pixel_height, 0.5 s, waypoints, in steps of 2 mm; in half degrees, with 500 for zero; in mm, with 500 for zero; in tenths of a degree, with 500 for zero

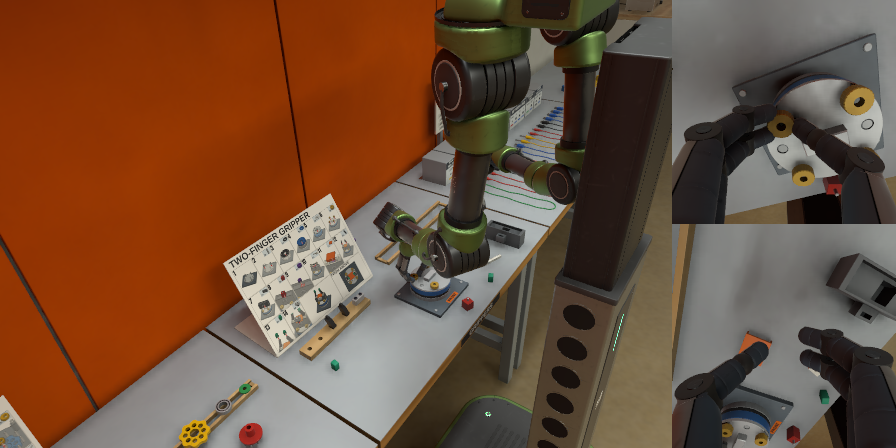R 332 962 1420, 0 100 0, 99 0 -16, 27, tips 0 -23 146, 12 21 146, -12 22 146. L 134 1009 1198, 0 100 0, 90 0 43, 13, tips 0 15 145, 12 -15 146, -12 -15 146. Base. Camera 1883, -6 56 83, 99 10 0

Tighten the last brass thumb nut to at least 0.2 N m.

R466214461500500500499t500501500i500500500m500500500 L413273437500512500487t500470483i500523489m500522489 B500500500
